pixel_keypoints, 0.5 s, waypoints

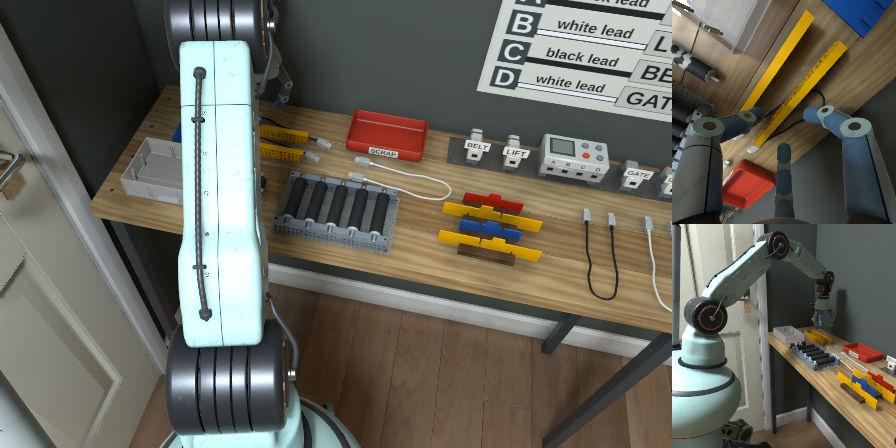R -149 -231 1084, -3 62 79, 9 -78 62, 52, tips 0 -34 147, 29 17 147, -29 17 147. Base. Camera 1612, 3 -61 -80

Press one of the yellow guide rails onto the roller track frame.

R415251516415342518426311513t500500500i500500500m500501500 B500500500
